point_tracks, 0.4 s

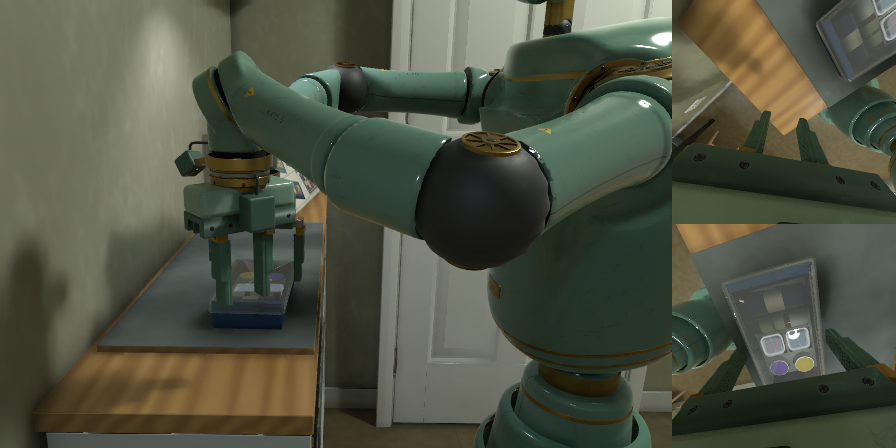R -118 71 817, -2 96 26, -100 -3 2, 110. L -104 72 609, -1 96 26, 78 -15 61, 37. Base. Camera 349, 1 -96 -26
0: (255.1, 192.0, 0.785)
1: (299.7, 271.3, 0.816)
2: (213.6, 268.9, 0.818)
10: (239.3, 182.2, 0.577)
11: (264.4, 282.0, 0.626)
12: (219.6, 293.4, 0.592)
base: (0.000, 0.000, 0.000)

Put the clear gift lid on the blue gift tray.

0: (256.0, 171.1, 0.784)
1: (301.1, 251.3, 0.813)
2: (214.7, 249.5, 0.816)
10: (239.4, 182.3, 0.578)
11: (264.5, 282.1, 0.626)
12: (219.7, 293.5, 0.592)
base: (0.000, 0.000, -0.001)
